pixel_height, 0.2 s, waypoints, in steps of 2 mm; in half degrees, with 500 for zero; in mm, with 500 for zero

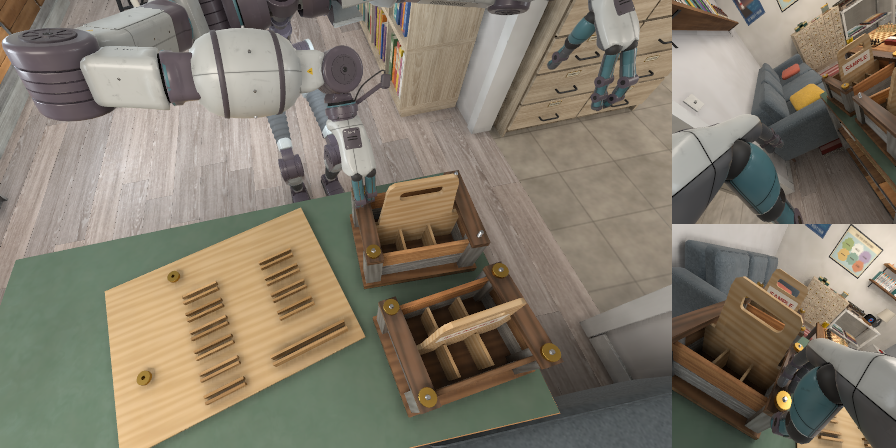R 11 611 452, 0 100 0, 16 0 -99, 42, tips 21 28 153, 34 90 155, 9 90 154. L 478 477 605, 1 100 0, -34 0 94, 119, tips 21 14 152, 30 -130 154, 6 -130 154. Camera 1523, -6 86 50, 100 7 0

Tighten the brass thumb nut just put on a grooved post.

R359186457499473499499t500499500i500499500m500498500 L576080523
